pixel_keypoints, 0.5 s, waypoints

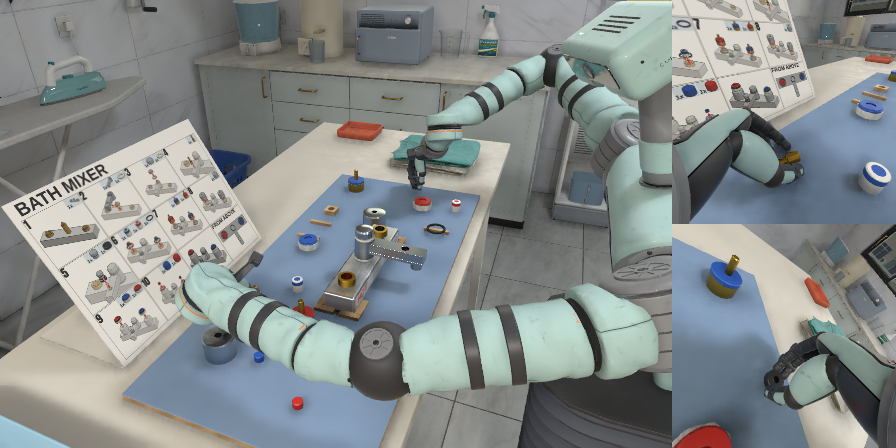R 207 -104 1273, 3 87 50, -25 -48 84, 17, tips 13 24 104, 20 55 105, 6 54 105. L -158 120 930, 52 36 77, 70 34 -63, 12, tips 13 -22 104, 13 -57 105, 5 -37 63. Base. Camera 587, -3 -87 -50

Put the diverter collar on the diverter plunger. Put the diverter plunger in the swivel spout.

R582371501582440506578435496t501512497i499494498m500496499 L368568499419600502411592496t500494500i500507500m500500500 B500500500
